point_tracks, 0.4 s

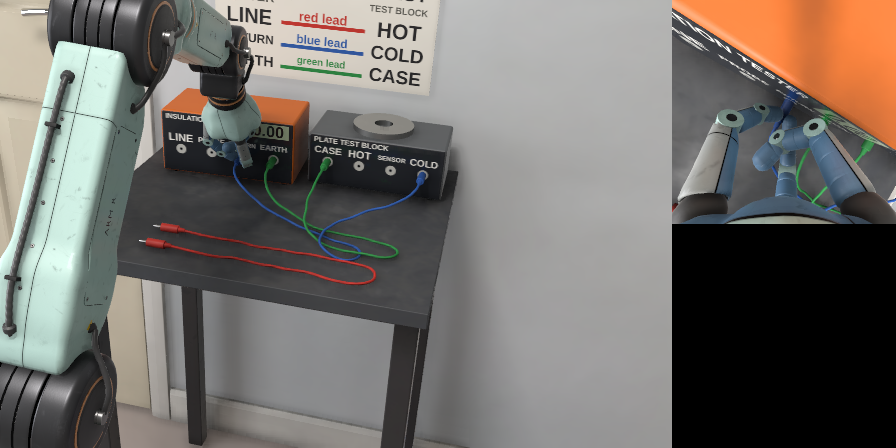R -167 -117 1288, 1 54 84, 99 11 -9, 11, tips 0 -10 141, -18 -10 95, -3 10 145. Camera 1366, 6 -88 -47
0: (228.9, 108.8, 1.187)
1: (229.4, 154.3, 1.289)
2: (247.1, 156.2, 1.286)
3: (0.000, -0.010, 0.141)
4: (-0.018, -0.010, 0.095)
5: (-0.003, 0.010, 0.145)

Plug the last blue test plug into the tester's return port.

0: (228.6, 109.1, 1.186)
1: (225.4, 154.3, 1.289)
2: (250.3, 156.9, 1.286)
3: (0.000, -0.023, 0.141)
4: (-0.018, -0.010, 0.096)
5: (-0.014, 0.010, 0.145)
